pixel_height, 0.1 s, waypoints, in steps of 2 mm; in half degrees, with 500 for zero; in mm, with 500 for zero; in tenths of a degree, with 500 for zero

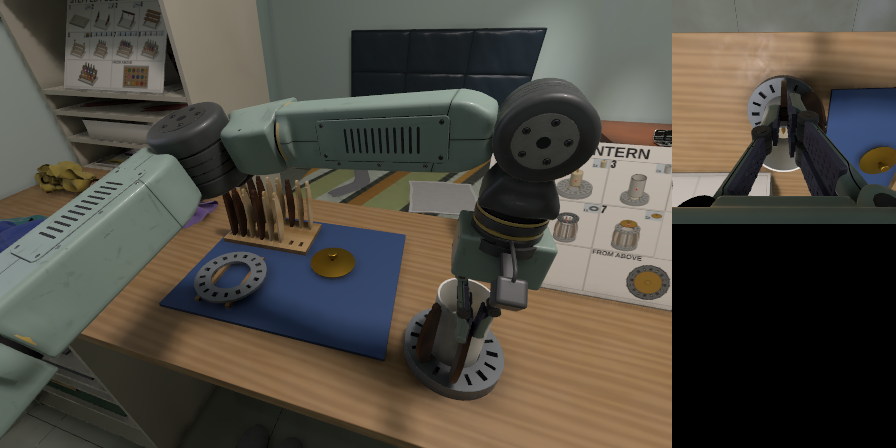R 164 327 250, 0 100 0, -95 0 31, 7. Base. Camera 1265, -1 57 82, 100 2 0

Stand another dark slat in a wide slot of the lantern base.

R470322468500500500514 B500500500
